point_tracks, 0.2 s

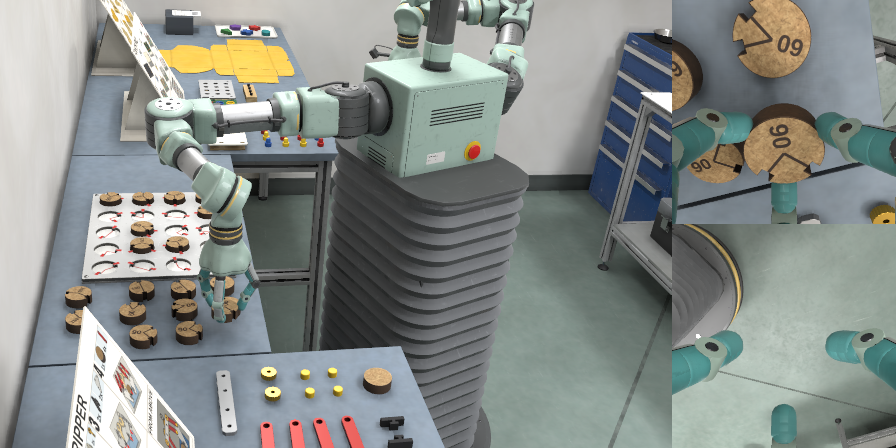R 184 -360 2297, -8 88 47, 67 -30 68, 59, tips 0 -38 147, 33 19 147, -33 19 146. L -210 156 1532, -7 88 47, 91 -13 39, 45, tips 0 30 146, 26 -15 146, -26 -15 146. Base. Camera 932, 8 -88 -47
0: (404.8, 54.8, 2.241)
1: (391.0, 98.8, 2.270)
2: (408.2, 93.3, 2.324)
3: (0.000, -0.038, 0.147)
4: (0.033, 0.019, 0.147)
5: (-0.033, 0.019, 0.146)
10: (224.6, 250.8, 1.475)
11: (240.3, 302.7, 1.544)
12: (207.2, 308.5, 1.519)
13: (0.000, 0.030, 0.146)
14: (0.026, -0.015, 0.146)
15: (-0.026, -0.015, 0.146)
base: (0.000, 0.000, 0.000)

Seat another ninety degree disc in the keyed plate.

0: (404.7, 54.8, 2.241)
1: (390.9, 98.9, 2.271)
2: (408.1, 93.4, 2.324)
4: (0.032, 0.019, 0.146)
5: (-0.032, 0.019, 0.146)
10: (204.2, 236.4, 1.505)
11: (216.6, 287.9, 1.572)
12: (192.1, 293.4, 1.549)
13: (0.000, 0.019, 0.142)
14: (0.010, -0.006, 0.139)
15: (-0.010, -0.006, 0.139)
